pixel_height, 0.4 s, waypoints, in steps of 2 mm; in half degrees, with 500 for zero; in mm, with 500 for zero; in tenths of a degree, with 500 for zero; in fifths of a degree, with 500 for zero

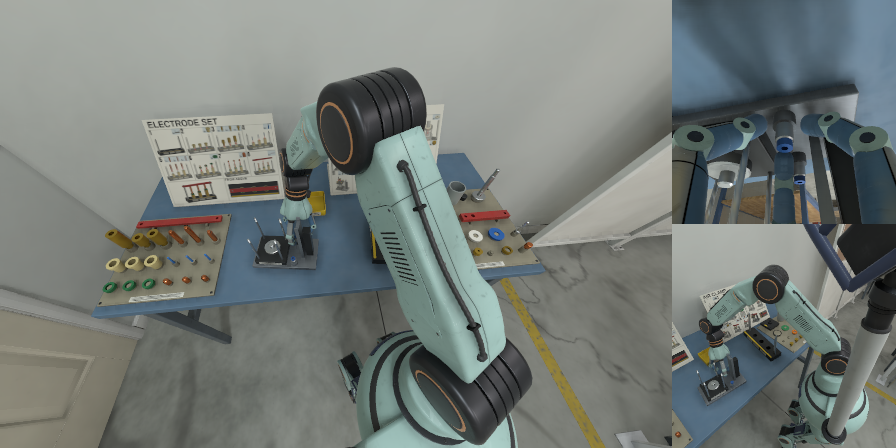R -127 618 392, -9 94 -33, 71 -17 -68, 33, tips 0 -25 147, 21 13 147, -21 12 147. Base. Head -24 54. Camera 1520, 0 81 58, 100 0 0

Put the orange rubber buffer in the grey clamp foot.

R289205524500500500500t500501500i500500500m500501500
